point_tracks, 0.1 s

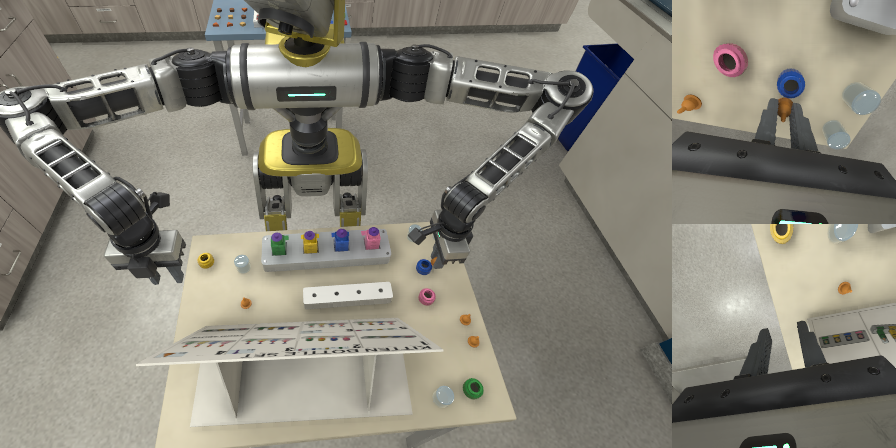R -326 102 697, -2 59 80, 100 -6 7, 34. L 238 83 845, -2 59 81, -9 -80 59, 16. Base. Camera 1614, 2 -59 -81
0: (140.3, 241.3, 0.600)
1: (151.6, 276.6, 0.695)
2: (180.2, 274.7, 0.698)
10: (450.9, 228.7, 0.749)
11: (434.6, 251.8, 0.856)
12: (438.6, 265.2, 0.834)
base: (0.000, 0.000, 0.000)

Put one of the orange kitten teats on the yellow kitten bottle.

0: (140.0, 241.6, 0.600)
1: (151.5, 276.8, 0.695)
2: (180.0, 275.0, 0.698)
10: (424.4, 222.2, 0.730)
11: (411.4, 247.9, 0.835)
12: (414.2, 258.8, 0.818)
